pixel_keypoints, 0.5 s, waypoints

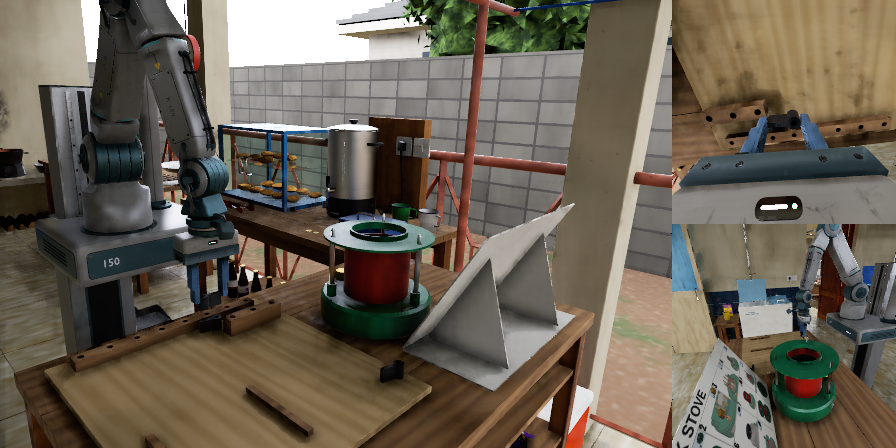R -243 132 899, -2 97 26, -74 16 -66, 46. Camera 1279, 2 -97 -26

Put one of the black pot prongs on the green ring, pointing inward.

R439417542454503532426509550
